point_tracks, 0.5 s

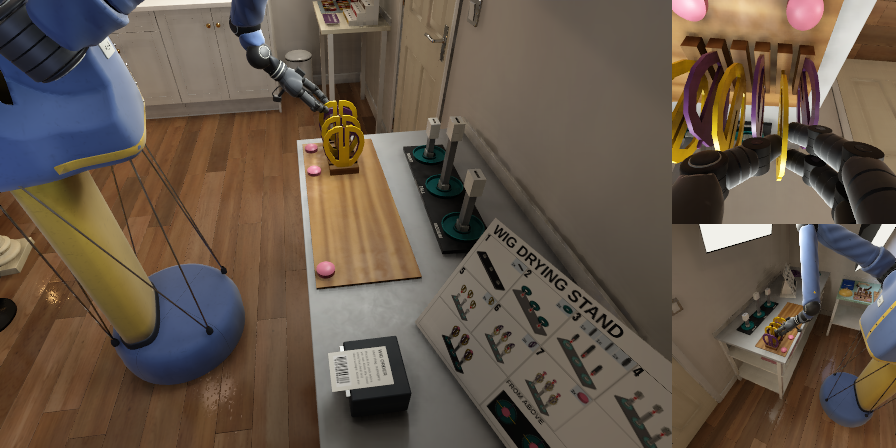R -44 -400 1278, 71 41 57, -16 -70 70, 0, tips 0 -11 176, 15 10 178, -15 10 178. Base. Camera 1556, -2 -74 -68
0: (295.0, 84.1, 1.210)
1: (322.5, 107.4, 1.271)
2: (321.7, 104.6, 1.285)
3: (0.000, -0.011, 0.176)
4: (0.015, 0.010, 0.178)
5: (-0.015, 0.010, 0.178)
base: (0.000, 0.000, 0.000)

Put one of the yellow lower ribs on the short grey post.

0: (294.6, 78.8, 1.198)
1: (322.4, 102.6, 1.259)
2: (321.7, 99.8, 1.273)
3: (0.000, 0.014, 0.162)
4: (0.015, -0.010, 0.168)
5: (-0.015, -0.011, 0.167)
